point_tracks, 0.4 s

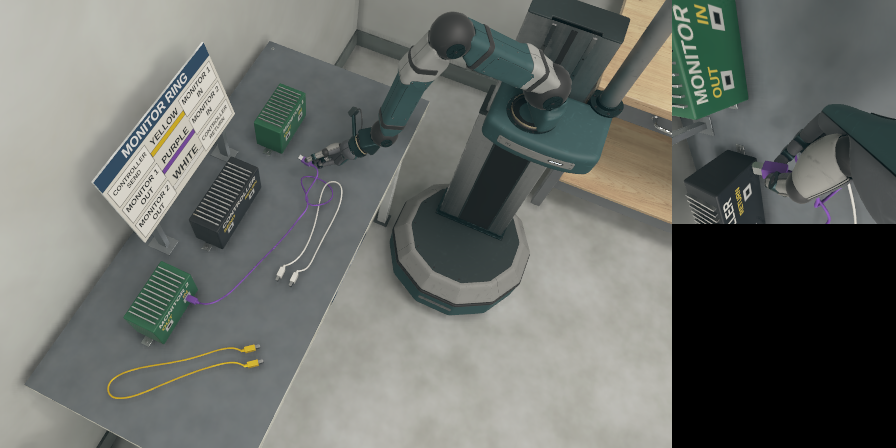R -76 -181 1610, -96 26 -10, -4 24 97, 2, tips 15 36 124, 15 61 126, 7 45 63. Base. Camera 1454, 3 -46 -89
0: (348.5, 149.7, 1.623)
1: (308.3, 158.5, 1.599)
2: (308.3, 161.1, 1.621)
3: (0.015, 0.036, 0.124)
4: (0.015, 0.061, 0.126)
5: (0.007, 0.045, 0.063)
base: (0.000, 0.000, 0.000)

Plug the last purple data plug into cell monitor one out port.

0: (348.5, 149.8, 1.622)
1: (308.3, 158.7, 1.600)
2: (308.3, 161.1, 1.620)
3: (0.015, 0.043, 0.122)
4: (0.017, 0.053, 0.123)
5: (0.007, 0.045, 0.064)
base: (-0.097, 0.000, -0.001)
